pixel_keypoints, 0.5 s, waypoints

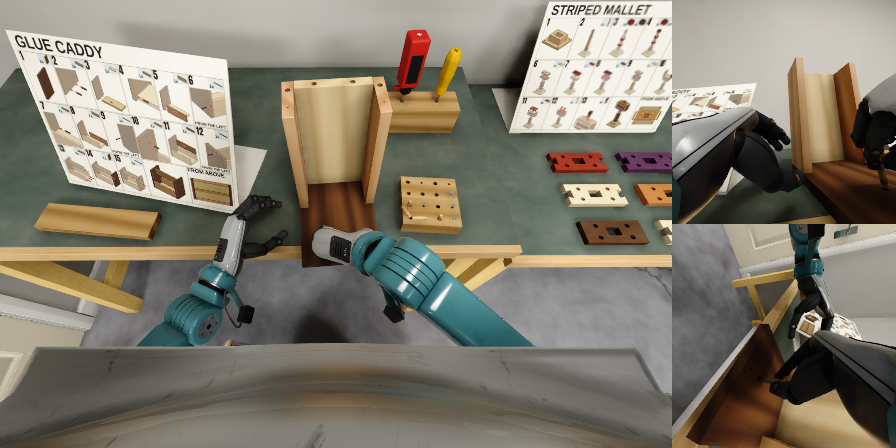R 6 21 567, 11 -20 97, -99 -14 8, 0, tips 16 36 124, 16 55 126, 6 44 68. L -114 -7 573, 67 -33 66, 21 94 26, 44, tips 15 -18 124, 21 -76 126, 4 -77 125. Base. Head 0 62. Camera 1365, 0 -47 -88

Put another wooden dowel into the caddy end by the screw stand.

R495543508508517506495515507t500505498i501494498m500500500 L384527500445518501437468499t500500500i500500500m500500499 B500500500
